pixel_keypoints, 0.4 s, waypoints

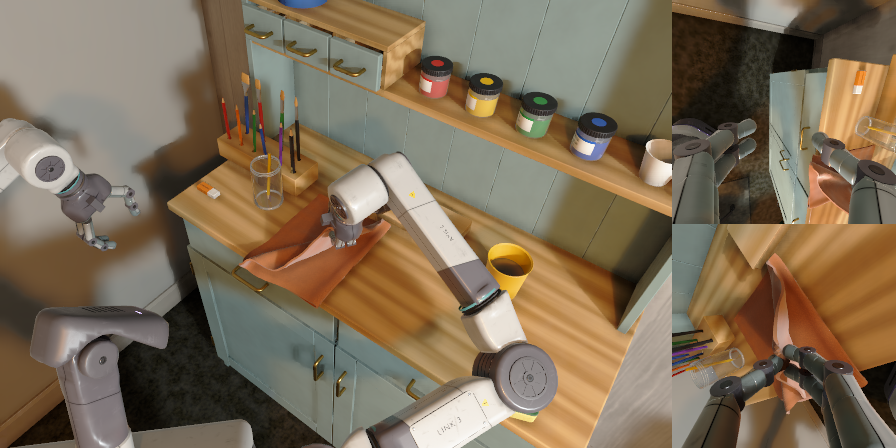R 3 12 1074, -13 25 96, 27 94 -21, 0, tips 0 -9 146, 12 7 148, -12 6 147. L -430 3 1052, 20 46 87, 58 -77 27, 61, tips 0 39 145, 12 -38 147, -12 -39 147. Camera 1727, 2 -69 -72

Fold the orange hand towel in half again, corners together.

R496430539492453535495466535t500512495i500491496m500491496 L248455499297478498272522500i500499500m500500500
